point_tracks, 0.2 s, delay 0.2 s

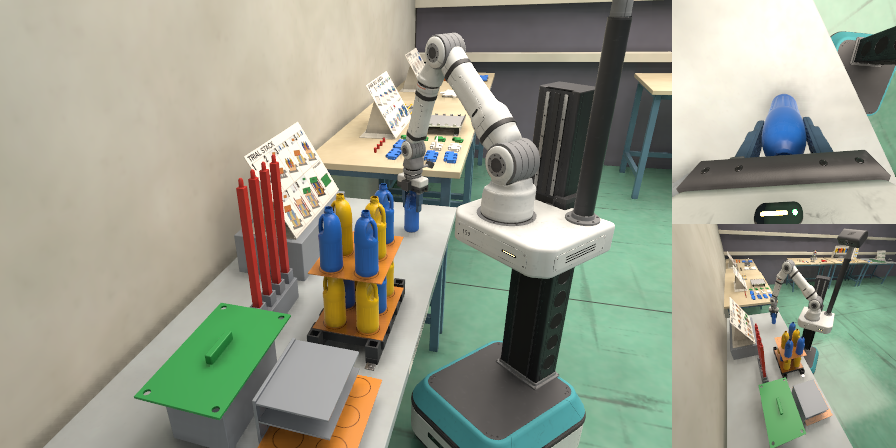R 285 -66 1877, 5 90 44, 66 30 -69, 53. Base. Camera 868, -5 -90 -43
0: (411.8, 175.2, 1.824)
1: (403.8, 202.7, 1.902)
2: (418.8, 208.1, 1.851)
base: (0.000, 0.000, 0.000)

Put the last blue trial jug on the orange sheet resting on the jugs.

0: (411.8, 168.4, 1.813)
1: (404.3, 196.5, 1.888)
2: (418.3, 201.4, 1.841)
